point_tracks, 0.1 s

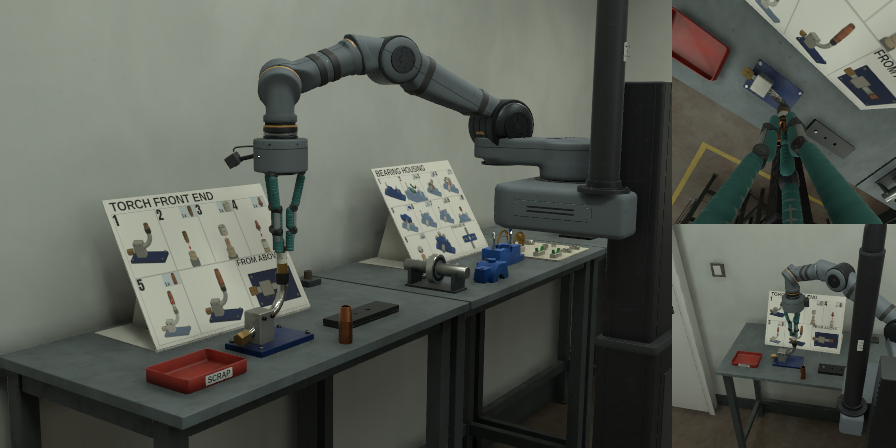R -101 39 1573, 0 99 15, -67 -11 74, 13. Base. Camera 1306, 0 -99 -15
0: (280.1, 179.9, 1.554)
1: (286.4, 245.0, 1.560)
2: (275.4, 242.6, 1.585)
base: (0.000, 0.000, 0.000)

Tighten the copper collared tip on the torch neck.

0: (280.0, 179.8, 1.554)
1: (288.3, 245.3, 1.556)
2: (273.5, 242.2, 1.589)
